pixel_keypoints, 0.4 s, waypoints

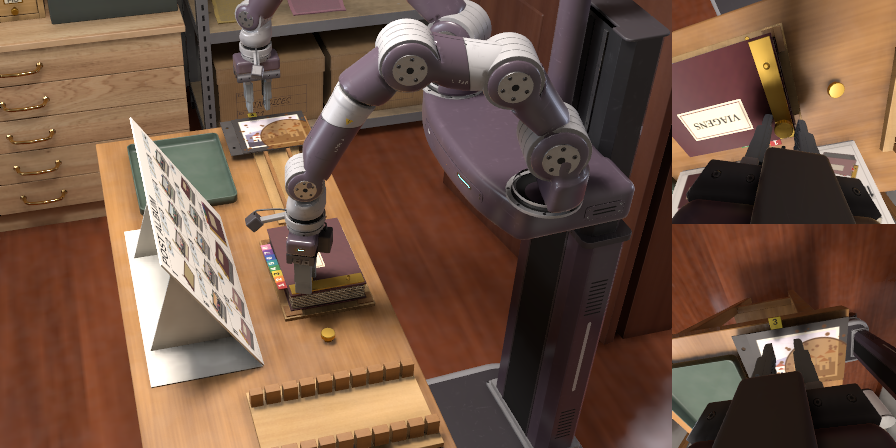R -174 -269 2239, -1 78 62, 96 -16 22, 28. L -54 98 1783, -1 78 63, -16 62 -77, 33. Base. Camera 2129, 2 -78 -63

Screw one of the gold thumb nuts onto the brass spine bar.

R420249500411322500432318500 L469502500467591504471571497 B500500500
